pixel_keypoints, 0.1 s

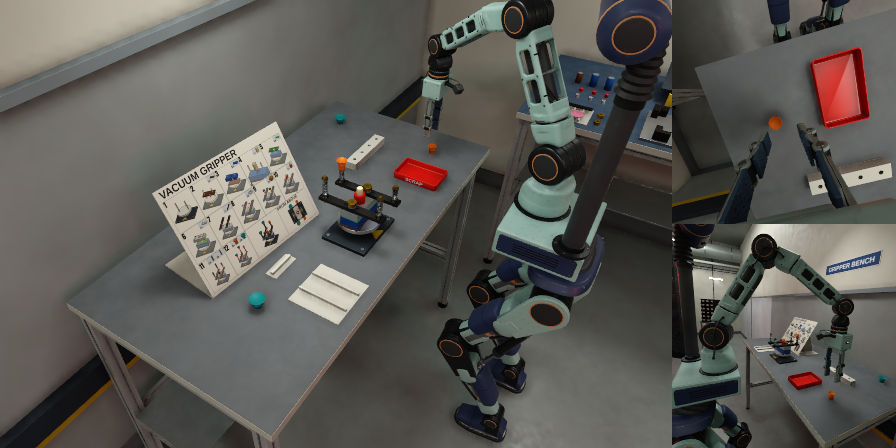R 319 -323 1745, 0 76 65, -54 55 -64, 48. Base. Camera 1857, 0 -76 -65

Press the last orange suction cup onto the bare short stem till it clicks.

R600314515600355515591368515 B500500500
